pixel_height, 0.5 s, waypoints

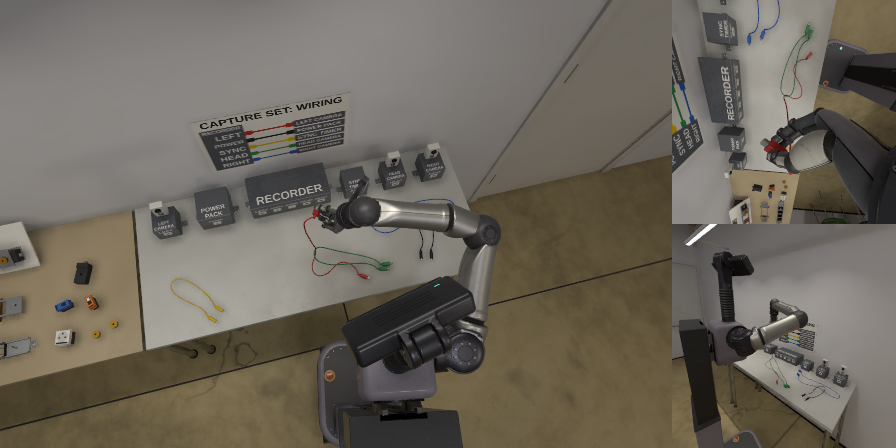R -29 1063 467, -80 37 47, 27 93 -27, 8, tips 12 28 105, 20 48 105, 5 49 106, -8 35 51. Base. Camera 1514, 1 93 38, 100 -1 0

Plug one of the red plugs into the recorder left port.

R297191553504472533492t502508498i500496499m500496498r500501499
